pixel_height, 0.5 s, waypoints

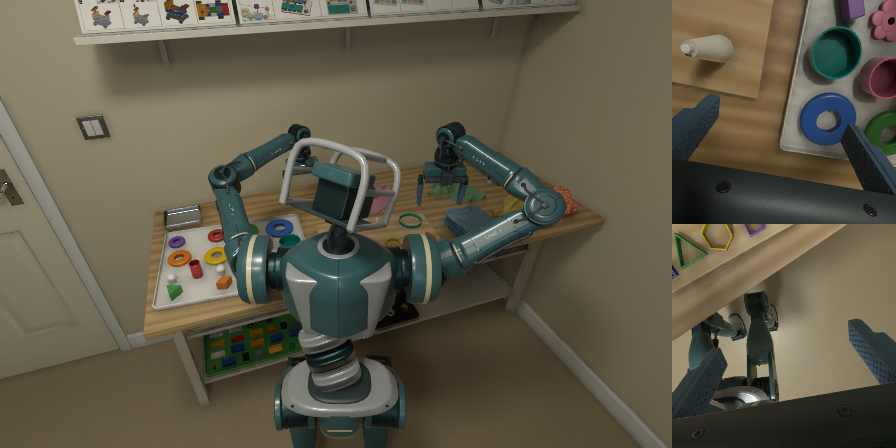R 304 620 970, 0 100 0, 100 0 -1, 110. L -123 709 1183, 3 99 -11, -98 1 -20, 110. Base. Camera 909, -1 59 81, 100 1 0

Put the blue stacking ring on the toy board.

R438200289 L277200126493489499500 B500500500
